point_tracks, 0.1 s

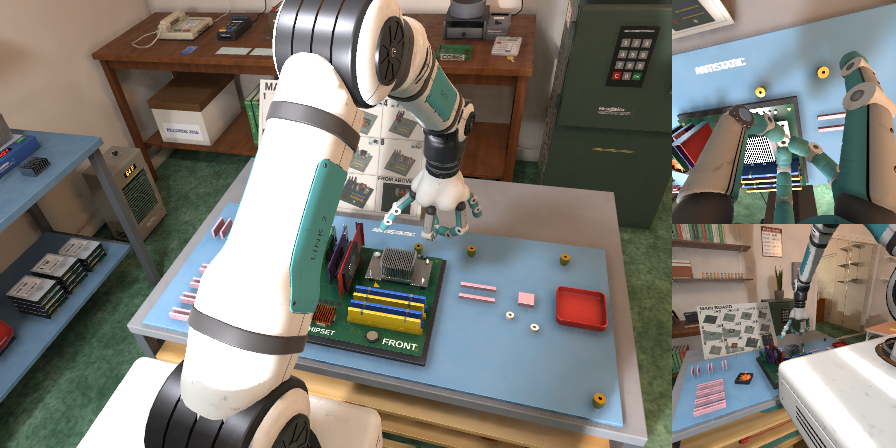R 196 12 997, 6 73 68, 15 67 -73, 10, tips 0 -12 132, 94 -30 143, 7 10 132, -8 11 132, -96 -31 141. Base. Camera 792, -10 -75 -65
0: (440.0, 181.0, 0.915)
1: (432.8, 224.1, 1.008)
2: (437.2, 234.4, 0.986)
3: (0.000, -0.012, 0.132)
4: (0.094, -0.030, 0.143)
5: (0.007, 0.010, 0.132)
6: (-0.008, 0.011, 0.132)
7: (-0.096, -0.031, 0.141)
base: (0.000, 0.000, 0.000)

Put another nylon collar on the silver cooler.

0: (407.9, 191.4, 0.907)
1: (403.1, 235.5, 0.996)
2: (405.6, 242.6, 0.982)
3: (0.000, -0.010, 0.130)
4: (0.093, -0.030, 0.143)
5: (0.005, 0.008, 0.130)
6: (-0.006, 0.009, 0.130)
7: (-0.095, -0.031, 0.142)
